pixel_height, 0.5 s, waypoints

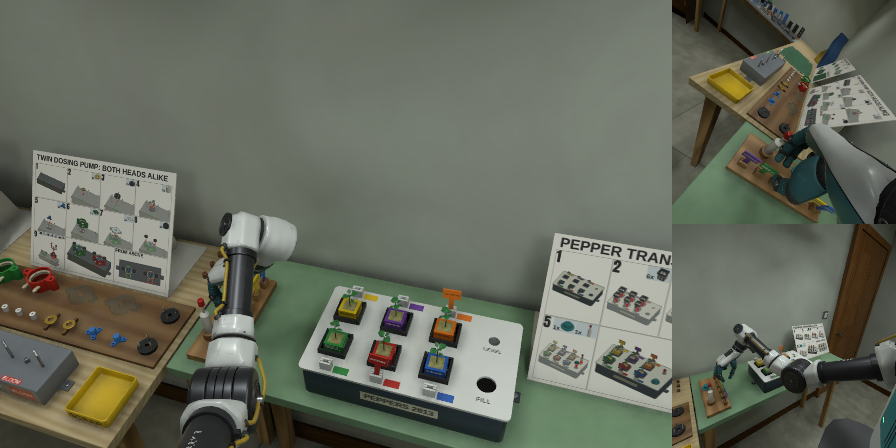R -262 865 827, -4 100 1, -95 -4 32, 16, tips 15 31 124, 23 62 126, 6 62 125, -10 40 66, -21 39 59. Base. Camera 997, -3 63 78, 100 6 0

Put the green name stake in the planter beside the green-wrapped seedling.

R229318083500498500500t500499500i500500500m501500500r500500500l500500500
